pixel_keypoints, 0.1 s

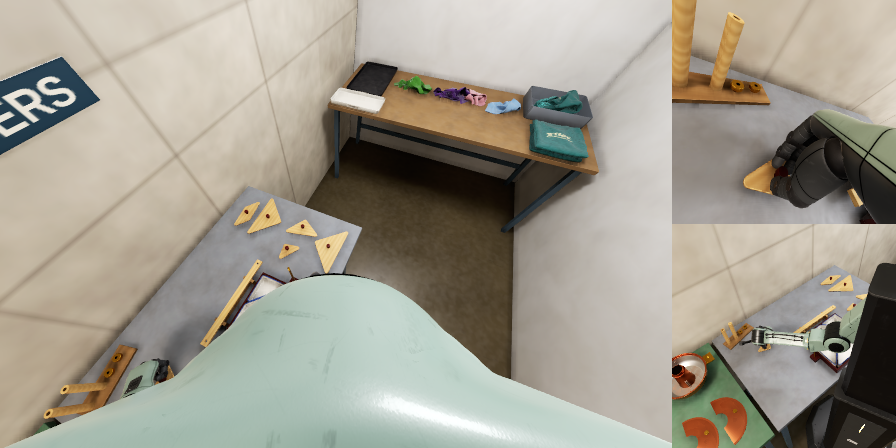R -589 523 751, 0 53 85, -47 -74 47, 11, tips 20 39 148, 31 68 150, 8 71 150, -13 49 79. Base. Camera 1766, 0 -54 -84

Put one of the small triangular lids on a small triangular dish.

R297734500325735504324726497t500501500i500496500m500497500r500500500 B500500500
